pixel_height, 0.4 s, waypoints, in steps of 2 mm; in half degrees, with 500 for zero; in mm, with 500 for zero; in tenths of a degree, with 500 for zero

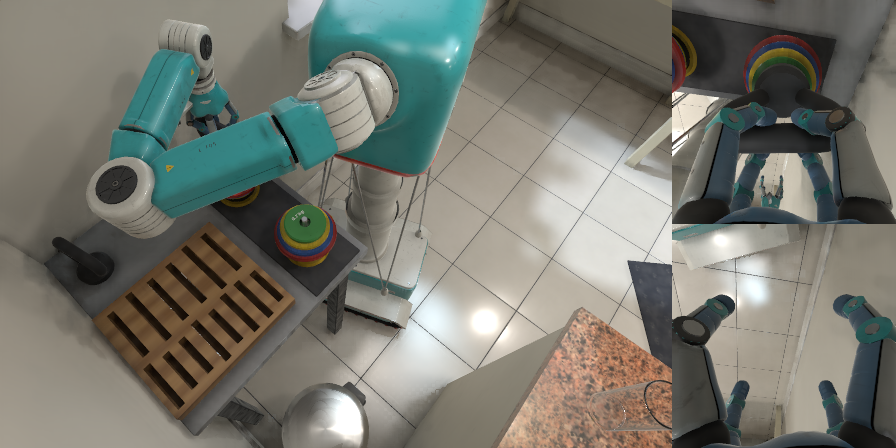R 109 1002 1042, 0 100 0, -22 0 98, 109, tips 0 -61 123, 61 0 123, 0 62 124, -61 0 123. L -243 686 594, 0 100 0, -98 0 -22, 27, tips 0 18 122, 18 0 122, 0 -22 122, -22 0 122. Base. Camera 1670, 2 88 47, 100 -2 0

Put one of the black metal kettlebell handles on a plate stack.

R362090334500500500499t500500500i500500500m500500500r500500500 L216127492500533500485t499477486i471501480m496531480r533501478 B500500500
